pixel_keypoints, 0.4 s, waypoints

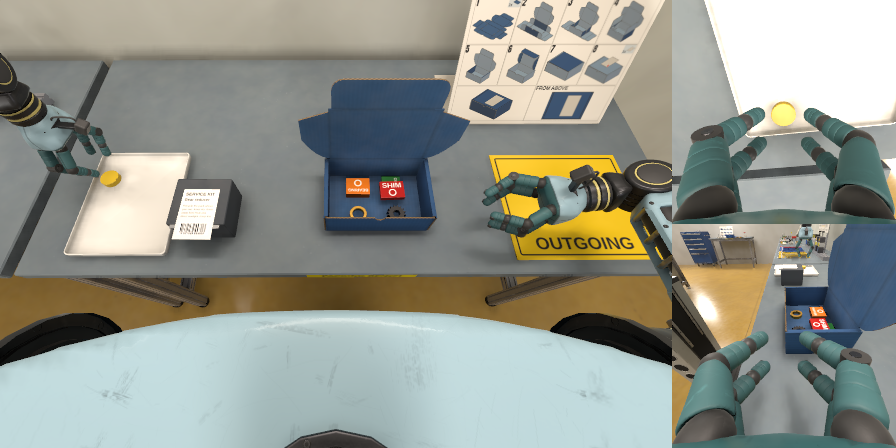R 301 -30 536, -94 14 31, 0 -91 41, 32, tips 19 -24 131, 19 24 131, -19 24 131, -19 -24 131. L -538 -139 621, 1 40 91, -12 91 -40, 39, tips 18 28 131, 19 -28 131, -19 -28 131, -19 28 131. Base. Head 0 66. Camera 1418, 0 -41 -91

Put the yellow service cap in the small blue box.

R731459500659491502653459498i500500500m500500500r500501500 L198344509245423505258386510i500500500m500500500r500500500 B500500500
